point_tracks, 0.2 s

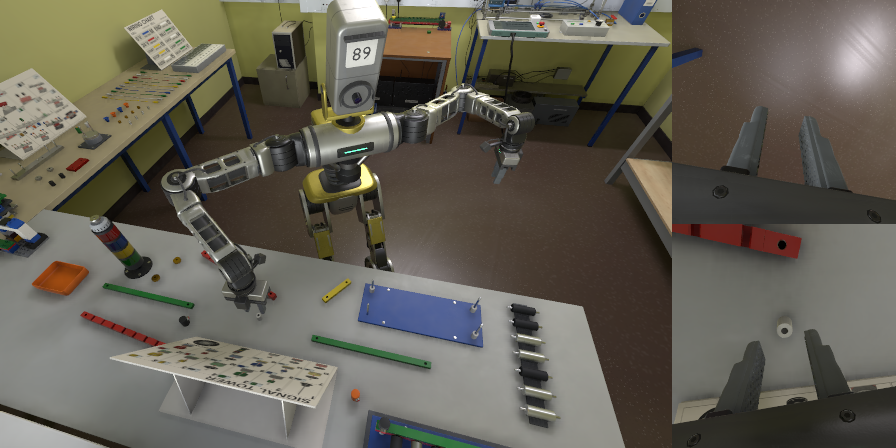R -232 241 896, 4 67 74, 99 8 -12, 36. L 570 -167 1114, 3 67 74, 15 -74 66, 29. Base. Camera 1665, -4 -67 -74
0: (243.3, 285.2, 0.808)
1: (244.5, 306.0, 0.900)
2: (263.2, 308.3, 0.893)
10: (508.1, 147.3, 1.025)
11: (494.1, 171.6, 1.130)
12: (496.6, 180.4, 1.098)
base: (0.000, 0.000, 0.000)

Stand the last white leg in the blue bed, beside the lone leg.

0: (244.9, 287.5, 0.816)
1: (245.9, 307.9, 0.908)
2: (264.5, 310.2, 0.901)
